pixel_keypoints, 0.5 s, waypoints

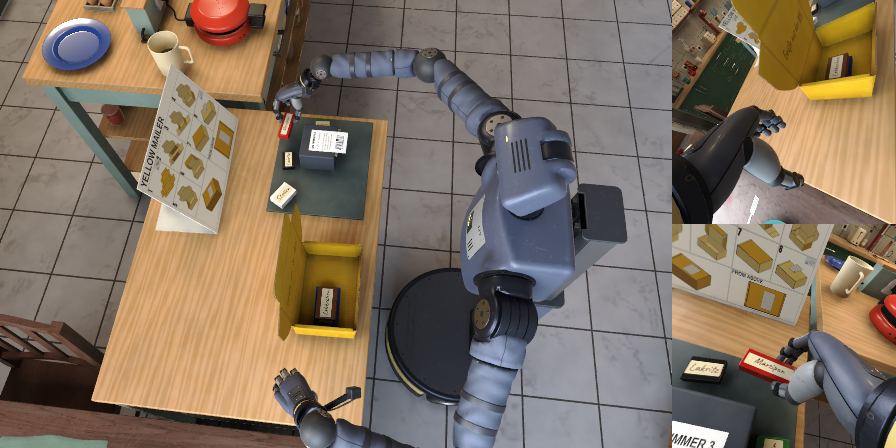R -153 -337 1686, -5 68 73, -97 -21 13, 28, tips 15 24 124, 24 68 125, 6 68 126, -10 43 56, -22 42 51. L -78 403 1253, 3 43 90, 58 73 -36, 80, tips 15 1 125, 21 -94 125, 4 -94 126, -13 -95 122, -27 -96 107. Base. Camera 2304, -3 -43 -90

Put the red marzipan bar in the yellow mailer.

R454284448460337452449335451t501523493i499489497m500488496r500500500l500500500 L462739500t500500500i500500500m500500500r500500500l500500500 B500500500
